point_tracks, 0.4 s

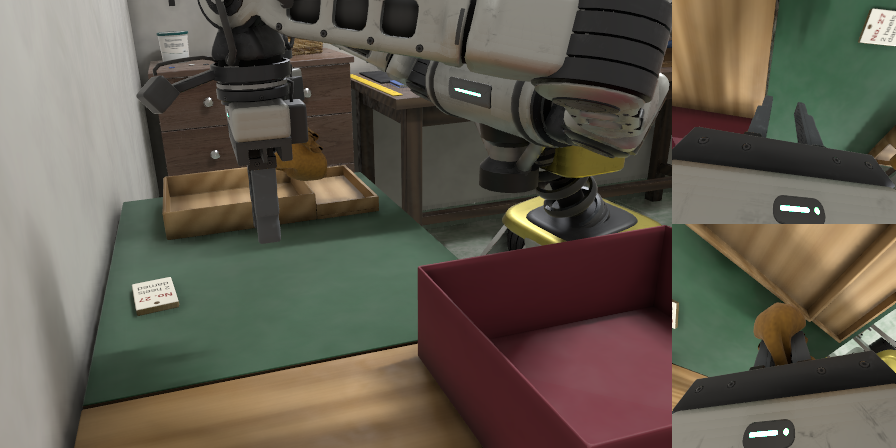R -86 -107 924, 8 94 32, 41 -33 85, 17. L -68 -2 586, 5 93 36, -23 -34 91, 32. Base. Camera 350, -5 -93 -36
0: (269.2, 72.2, 0.885)
1: (272.7, 155.4, 0.908)
2: (284.3, 150.0, 0.940)
10: (252.6, 96.4, 0.543)
11: (261.9, 212.3, 0.610)
12: (268.4, 230.5, 0.563)
base: (0.000, 0.000, 0.000)

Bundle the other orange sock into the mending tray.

0: (223.9, 80.3, 0.947)
1: (232.8, 157.1, 0.976)
2: (234.1, 152.8, 1.003)
10: (252.4, 96.1, 0.543)
11: (261.7, 212.0, 0.610)
12: (268.3, 230.2, 0.563)
